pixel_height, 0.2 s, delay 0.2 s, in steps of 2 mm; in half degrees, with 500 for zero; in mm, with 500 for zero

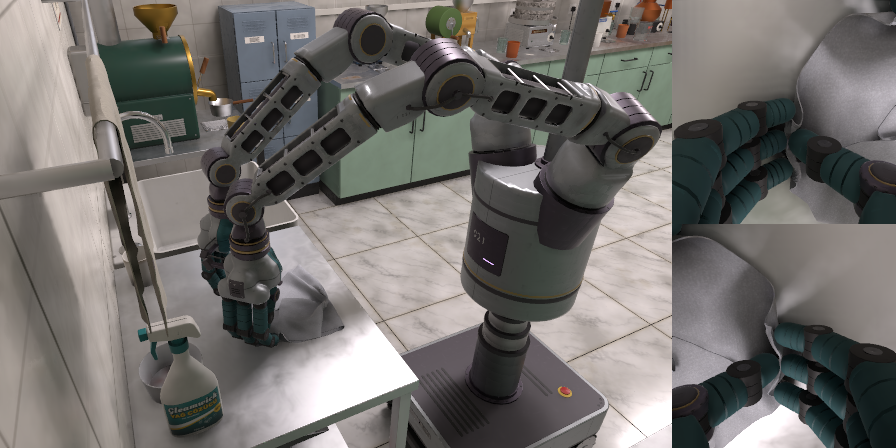R -266 807 1013, 0 100 1, -95 0 32, 0, tips 0 -20 230, 37 3 233, 0 8 234, -37 0 233. L -185 806 839, -1 100 -1, 32 1 95, 0, tips 0 20 230, 37 -1 233, 0 -8 234, -37 -2 233. Camera 1695, 0 52 86, 100 0 0

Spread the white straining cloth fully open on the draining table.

R237285444500500500500t500506498i500500500m500496498r500500500 L259330445500500499500t500494498i500500500m500505498r500500500
